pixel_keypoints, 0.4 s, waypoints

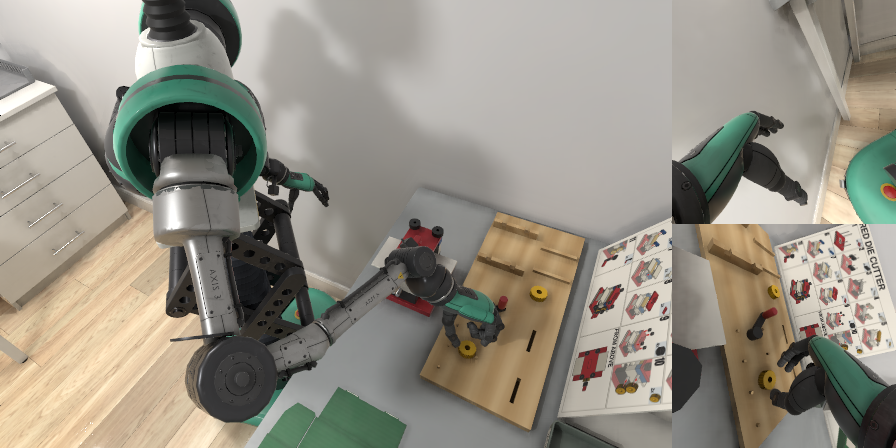R 250 213 793, 13 89 44, 99 -15 2, 35, tips 15 21 124, 23 71 125, 6 71 125, -9 40 66, -21 39 59. L -89 -54 1328, 9 68 72, -97 24 -10, 96, tips 15 12 123, 21 -106 124, 4 -106 125, -13 -107 122, -28 -104 102. Base. Camera 1579, -9 -69 -72

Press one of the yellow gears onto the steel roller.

R632590500614673500650664500t500481502i497522501m499478478r500500500l501500500 L465429500 B500500500
